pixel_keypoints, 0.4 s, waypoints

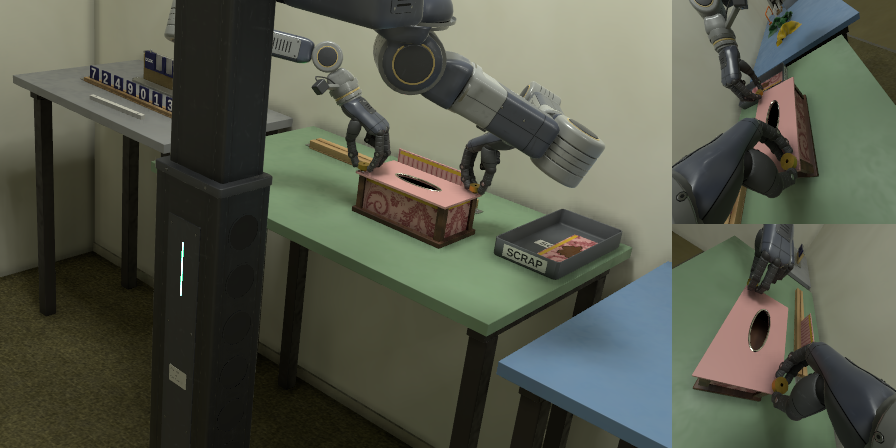R 292 -80 1930, -10 92 38, -52 -38 77, 18, tips 15 30 124, 24 64 125, 6 63 125, -10 43 56, -22 42 50. L 61 -130 1987, -10 91 39, -93 -23 29, 18, tips 17 -30 124, 24 -64 126, 6 -62 125, -10 -43 56, -22 -42 51. Base. Camera 764, 10 -91 -39

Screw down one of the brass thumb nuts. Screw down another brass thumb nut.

R648360499638445502639439498t502513496i499492497m500493498r500500500l501499501 L534327500525405502530411498t499488497i498510497m500506497r500500500l500500500 B500500500
